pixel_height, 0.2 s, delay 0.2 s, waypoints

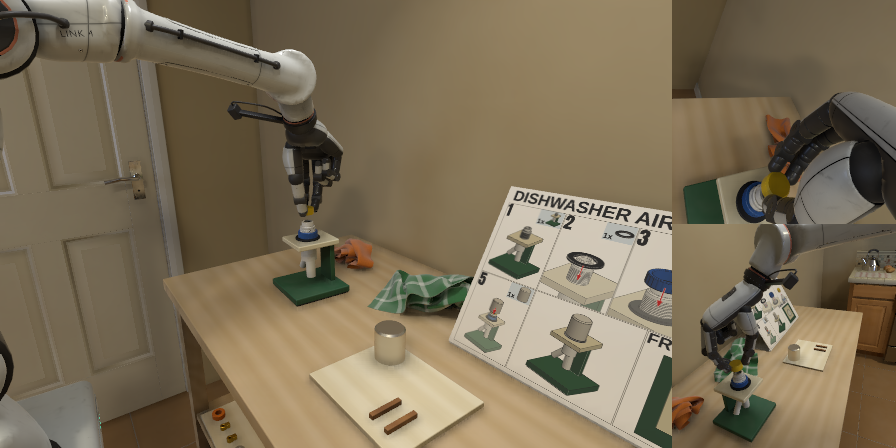R -71 216 878, 0 100 -1, 23 1 97, 23, tips 22 44 176, 34 89 178, 8 87 178, -14 62 80, -31 59 72. Camera 418, -1 29 96, 100 2 0

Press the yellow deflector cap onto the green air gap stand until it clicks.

R306207196500500500486t503532489i497484495m500484494r500500500l501500500
